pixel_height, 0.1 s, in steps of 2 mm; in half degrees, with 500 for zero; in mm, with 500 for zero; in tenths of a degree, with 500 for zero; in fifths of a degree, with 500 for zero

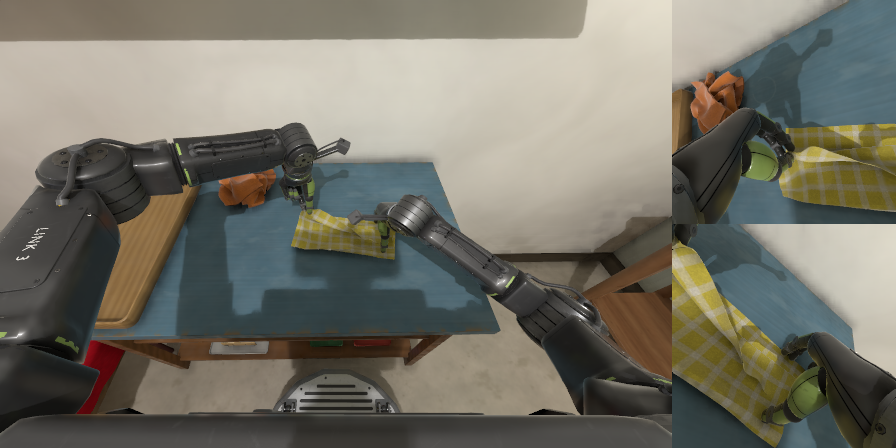R 125 555 406, 0 100 -1, 0 1 100, 83, tips 15 -2 125, 24 96 126, 6 96 125, -10 40 66, -22 39 59. L -74 497 445, 12 94 -31, 35 -34 -88, 0, tips 16 -42 123, 24 -55 125, 5 -55 124, -10 -43 56, -22 -42 51. Base. Head 0 51. Camera 1332, 0 78 62, 100 0 0

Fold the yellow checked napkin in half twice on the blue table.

R381233388500500500504t500498500i500502500m500502500r500500500l500500500 L308208417500500500501t500491497i499505498m501503498r500500500l501501501 B500500500 E500499
